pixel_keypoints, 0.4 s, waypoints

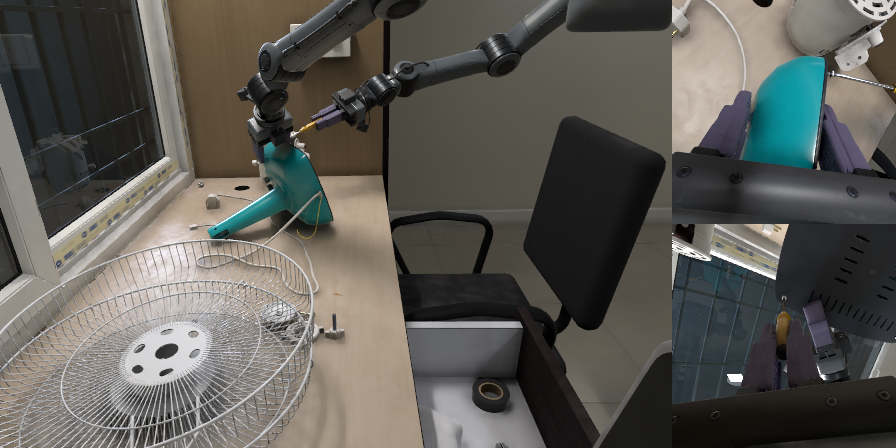R -48 -272 1255, -84 48 -24, 53 69 -49, 12. L -159 -184 1172, -8 44 89, 83 -47 31, 61. Base. Camera 461, -3 -92 -40

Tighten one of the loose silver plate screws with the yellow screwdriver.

R518320499480349501481346499 L435348501447388496431399507
